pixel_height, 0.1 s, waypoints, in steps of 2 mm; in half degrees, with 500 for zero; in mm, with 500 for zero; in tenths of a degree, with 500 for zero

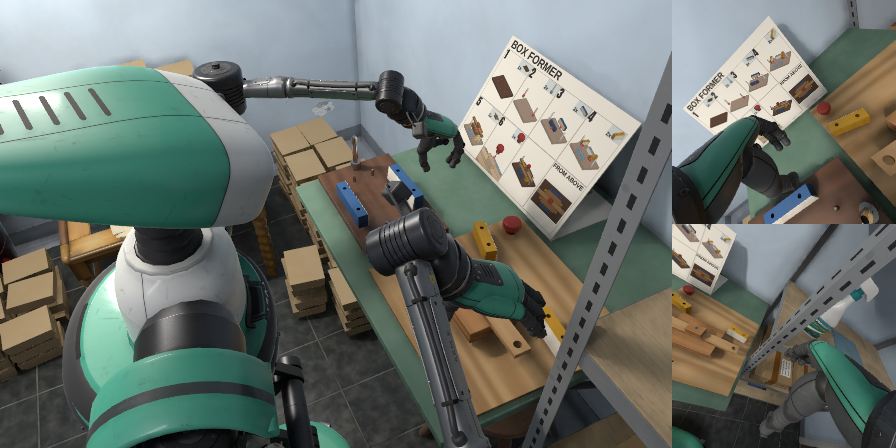R 136 603 409, 0 100 0, 98 0 20, 96, tips 15 -12 123, 21 106 124, 4 106 125, -13 107 122, -28 104 102. L 161 775 935, 0 100 1, -96 0 -29, 40, tips 15 -19 124, 24 -75 126, 7 -75 125, -10 -40 66, -21 -39 59. Base. Camera 1743, -6 71 70, 100 8 0

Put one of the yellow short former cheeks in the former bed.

R479321570500500500500i500500500r500500500 L473208454499515501501t500500500i500500500m499500500r500500500l500501499 B500501499
